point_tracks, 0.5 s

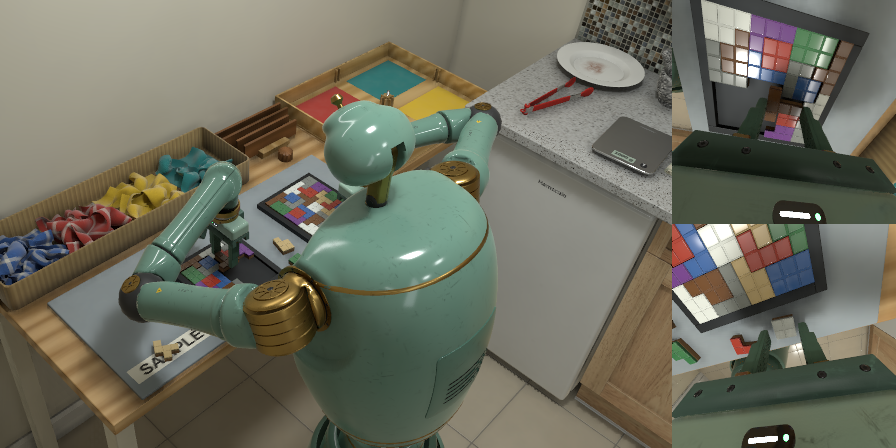R 51 -14 1777, -9 75 66, 73 -40 55, 40. L -248 69 1639, -8 74 66, -73 -50 47, 47. Base. Camera 1215, 9 -74 -67
0: (361.7, 178.0, 1.697)
1: (347.3, 222.1, 1.760)
2: (365.1, 212.3, 1.793)
10: (222.7, 213.3, 1.560)
11: (213.8, 246.2, 1.655)
12: (233.7, 261.8, 1.624)
base: (0.000, 0.000, 0.000)

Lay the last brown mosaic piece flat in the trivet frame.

10: (222.1, 217.4, 1.567)
11: (213.8, 250.1, 1.661)
12: (232.7, 265.1, 1.631)
